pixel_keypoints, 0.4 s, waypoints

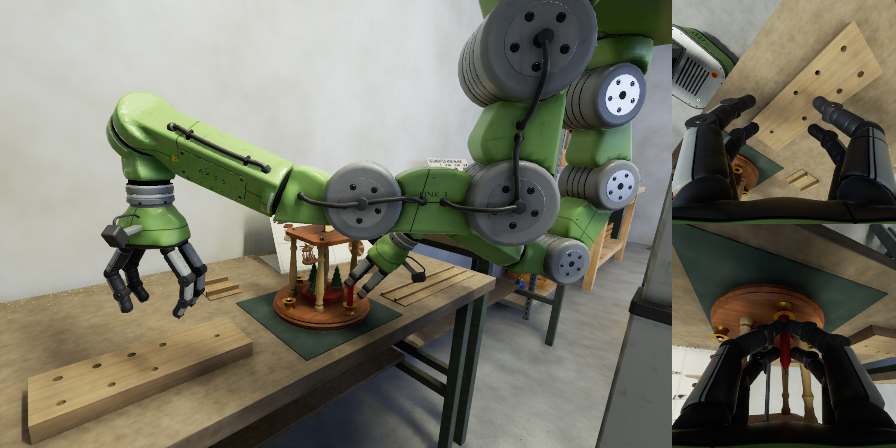R 50 142 760, -54 71 45, -48 17 -86, 0, tips 18 -5 146, 18 8 146, -18 14 146, -18 -12 147. L -268 116 511, -4 97 23, -100 -6 8, 63, tips 19 39 146, 18 -39 147, -18 -39 147, -18 38 146. Base. Camera 1160, 5 -97 -22

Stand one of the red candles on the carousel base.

R553545502t500502498i500497499m500495498r500506498 L318498500300610500349616500t500500500i500500500m500500500r500500500 B500500500
